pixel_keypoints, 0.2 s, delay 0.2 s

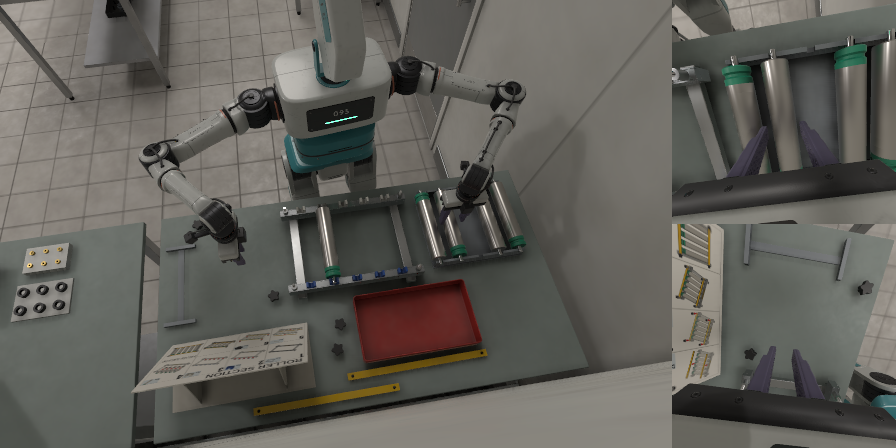R -286 95 1188, 1 43 90, -16 -89 42, 30. L 391 -18 1342, 1 43 90, 99 -14 6, 58. Base. Camera 2127, -1 -43 -90

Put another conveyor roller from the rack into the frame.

R394522500 L621472524623494522601499522 B500500500
